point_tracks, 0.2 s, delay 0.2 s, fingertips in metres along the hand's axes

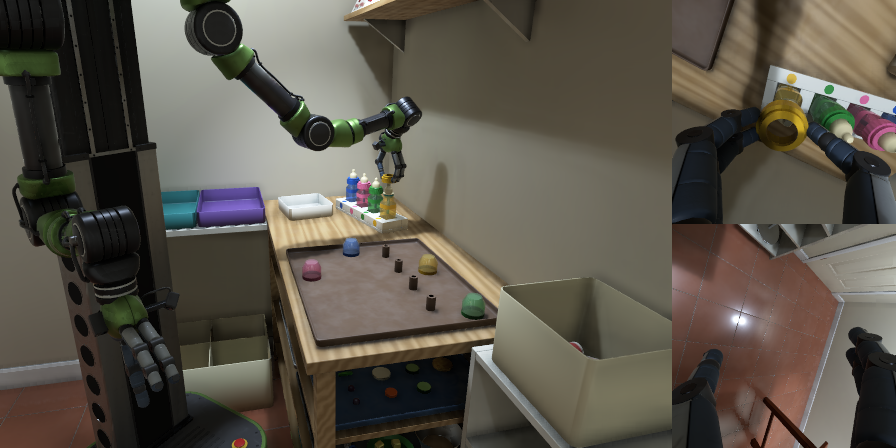R -268 239 667, 46 86 -24, 50 -47 -73, 126, tips 0 -75 146, 12 74 147, -12 74 147. L 186 -167 1600, -1 95 31, -62 -25 75, 46, tips 0 31 145, 12 -32 147, -12 -31 146. Base. Camera 1350, 0 -95 -32
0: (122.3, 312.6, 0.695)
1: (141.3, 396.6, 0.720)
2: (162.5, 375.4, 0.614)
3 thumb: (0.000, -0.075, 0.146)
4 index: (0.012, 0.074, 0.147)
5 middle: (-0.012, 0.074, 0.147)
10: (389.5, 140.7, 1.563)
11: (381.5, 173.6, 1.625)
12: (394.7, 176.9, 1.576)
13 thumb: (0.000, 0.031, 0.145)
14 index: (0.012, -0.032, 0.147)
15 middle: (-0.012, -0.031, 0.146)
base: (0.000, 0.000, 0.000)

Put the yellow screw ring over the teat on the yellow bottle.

0: (122.1, 312.9, 0.694)
1: (141.1, 397.0, 0.719)
2: (162.3, 375.9, 0.613)
10: (389.2, 151.8, 1.584)
11: (382.9, 184.2, 1.640)
12: (393.2, 186.9, 1.603)
13 thumb: (0.000, 0.019, 0.142)
14 index: (0.012, -0.021, 0.145)
15 middle: (-0.012, -0.022, 0.145)
